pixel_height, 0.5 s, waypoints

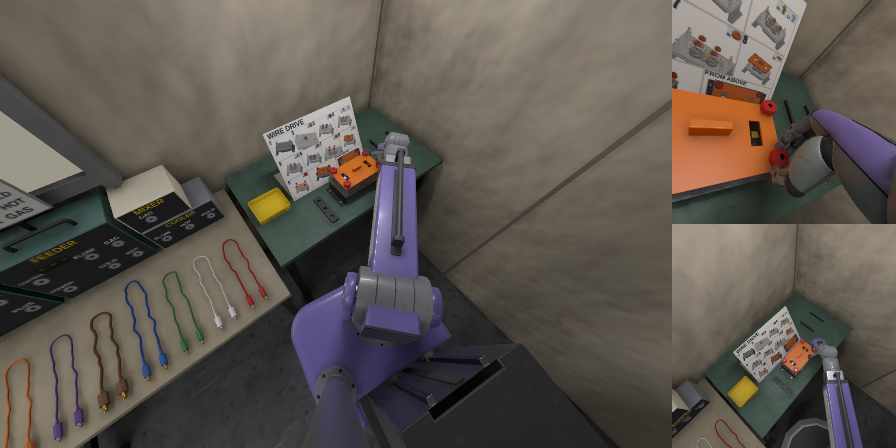R 188 702 705, 0 100 0, 5 0 100, 20, tips 14 31 121, 24 67 123, 6 66 122, -8 31 75, -17 31 66. Base. Camera 826, 0 86 50, 100 0 0

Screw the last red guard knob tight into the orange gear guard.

R379163126500553500484t507529486i498483495m499484493r500498493l502499493 B500500500
